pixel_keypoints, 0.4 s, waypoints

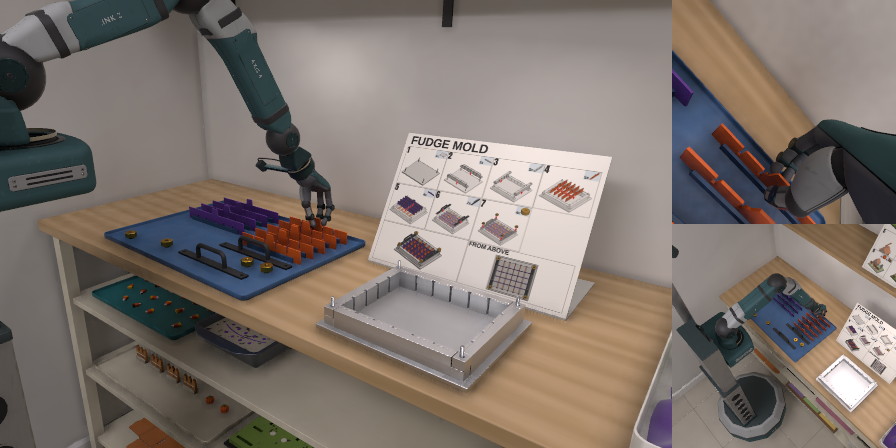R -46 -7 1297, 4 98 19, 64 -17 75, 13, tips 15 33 124, 24 61 126, 6 61 125. Base. Camera 1309, 0 -95 -33

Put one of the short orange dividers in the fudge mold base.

R478426501478499506483498498t500508500i500489500m500493500 B500500500
